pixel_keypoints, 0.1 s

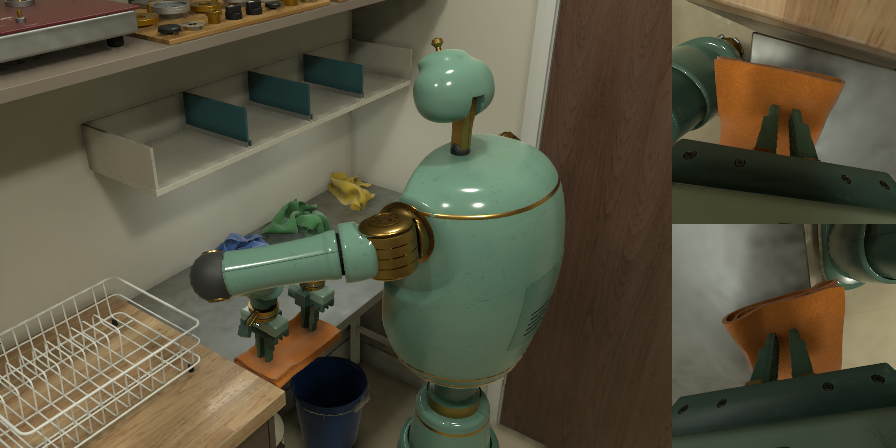R -68 254 1695, -7 89 46, 79 33 -51, 14. L -168 310 1595, -3 86 51, -79 -33 51, 14. Base. Camera 1919, -1 -88 -48

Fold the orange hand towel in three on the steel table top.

R475584498466639499478649497 L429629497423683499435694497 B500500500
